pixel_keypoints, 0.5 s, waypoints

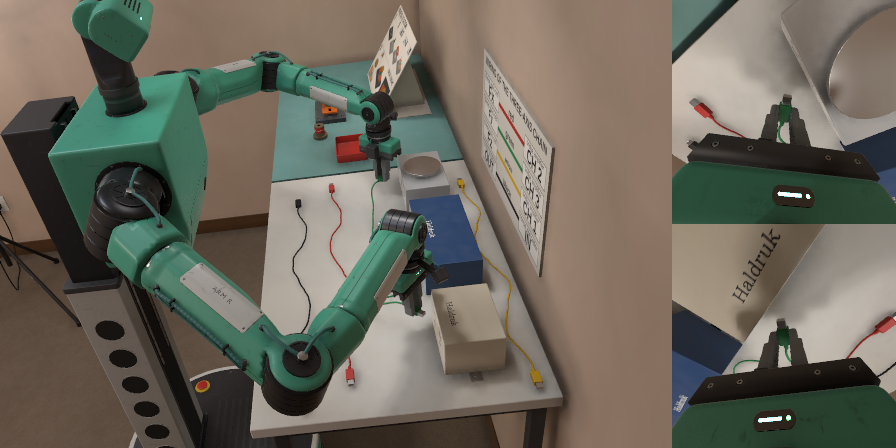R 163 173 1286, 17 78 60, -64 55 -54, 16. L 131 -138 1729, 12 80 58, 76 30 -57, 16. Base. Camera 983, -12 -80 -58

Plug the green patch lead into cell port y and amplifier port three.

R565521551571579546569588550 L544372502548431503545426500 B500500500
